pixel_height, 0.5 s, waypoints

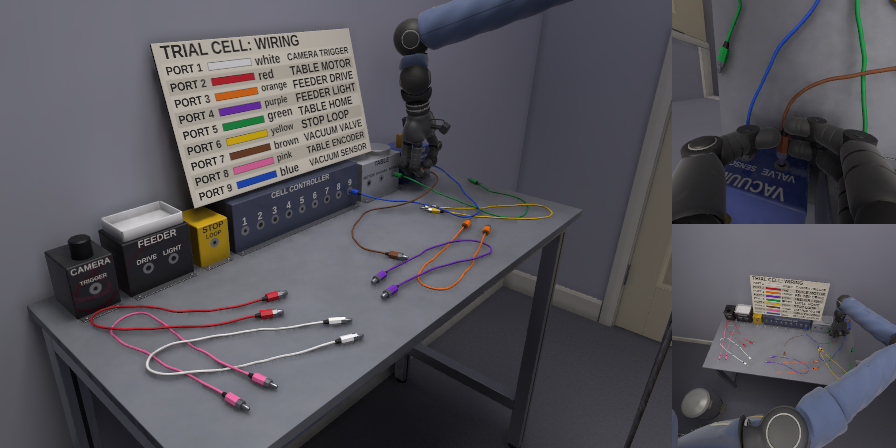R 242 466 1372, 18 97 17, -65 25 -72, 5, tips 0 -15 158, 15 9 161, -15 15 161. Camera 505, 0 41 91, 100 0 0

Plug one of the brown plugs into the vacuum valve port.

R419169043500500500495t500514492i500486491m500486492
